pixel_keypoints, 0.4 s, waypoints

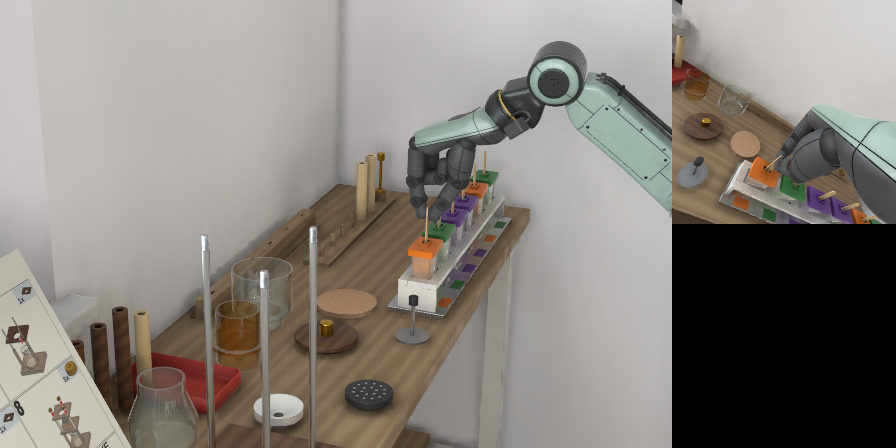R 132 -22 1572, -17 90 40, -88 -32 35, 0, tips 19 49 148, 22 64 150, 8 54 76, -14 52 67. Base. Camera 681, 1 -94 -35

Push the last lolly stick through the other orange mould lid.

R610366503598489502586482502t502513495i502487495m500500500r500500500 B500500500
